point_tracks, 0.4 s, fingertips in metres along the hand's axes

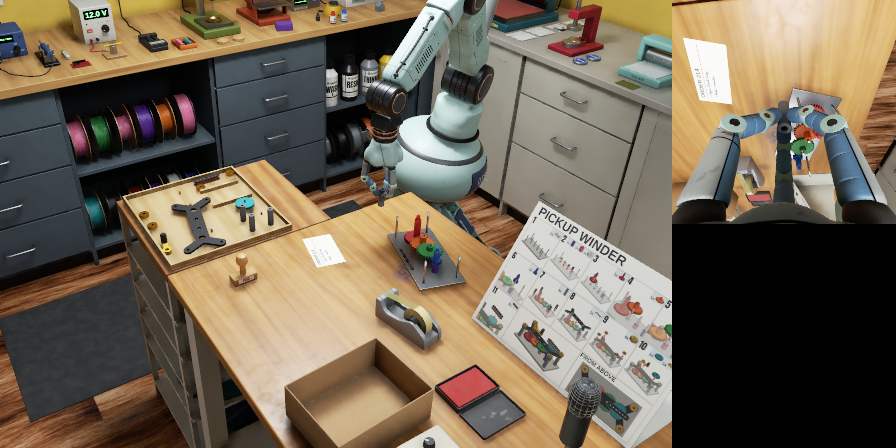R 116 -83 1691, -1 83 57, 100 3 -3, 9, tips 0 -12 146, 11 6 146, -12 7 146. Base. Camera 1824, 1 -83 -56
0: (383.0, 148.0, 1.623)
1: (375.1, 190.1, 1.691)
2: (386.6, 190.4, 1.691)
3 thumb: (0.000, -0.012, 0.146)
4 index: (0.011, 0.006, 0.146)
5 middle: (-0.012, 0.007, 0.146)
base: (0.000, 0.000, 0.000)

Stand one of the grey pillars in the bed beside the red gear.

0: (398.5, 153.6, 1.619)
1: (392.1, 195.7, 1.687)
2: (400.1, 195.8, 1.687)
3 thumb: (0.000, 0.001, 0.140)
4 index: (-0.004, 0.000, 0.137)
5 middle: (0.005, -0.002, 0.136)
